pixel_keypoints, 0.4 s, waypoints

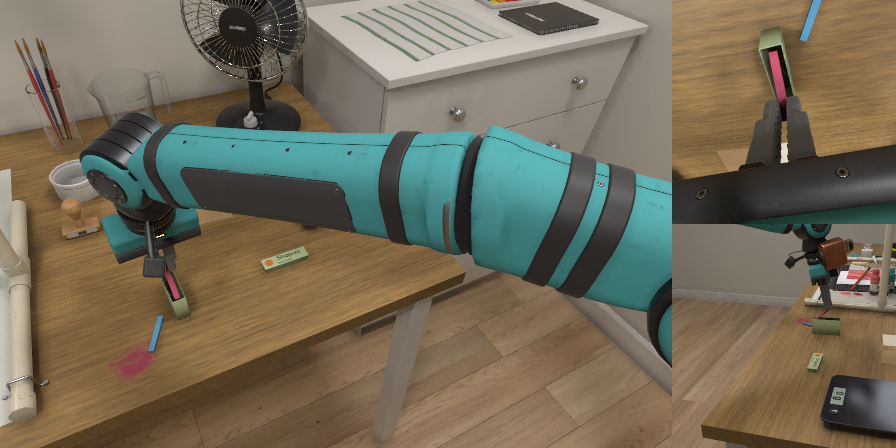R -257 59 690, -15 58 80, -85 34 -40, 7. Camera 611, 3 -73 -68

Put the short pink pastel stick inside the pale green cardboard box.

R326528513344572521323584518
